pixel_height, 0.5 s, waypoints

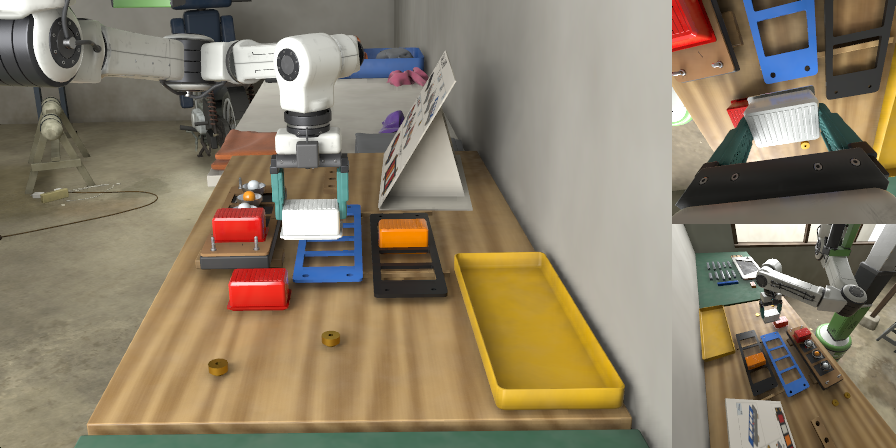R -48 391 1128, 0 100 0, 100 0 -2, 85. Base. Camera 533, -1 35 94, 100 3 0

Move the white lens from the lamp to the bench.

R343263084500500499490 B500500500
